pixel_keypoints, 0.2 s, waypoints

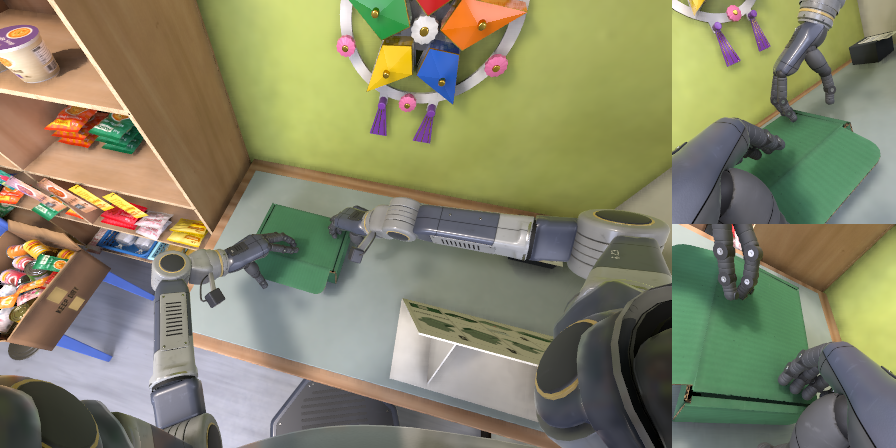R 28 46 764, -1 53 85, -74 -57 35, 59, tips 15 10 124, 21 84 125, 4 84 125, -12 84 122, -28 86 109. L -139 102 725, 48 43 77, -62 78 -5, 96, tips 15 12 123, 21 -102 126, 4 -106 125, -13 -107 122, -28 -103 103. Base. Head -6 57. Camera 1608, 0 -54 -84

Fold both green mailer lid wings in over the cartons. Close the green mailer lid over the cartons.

R512489507523542503498513508t500500500i499501500m500501501r500499500l500500500 L408533501t500500500i500496498m500501500r500501500l500499499 B500500500
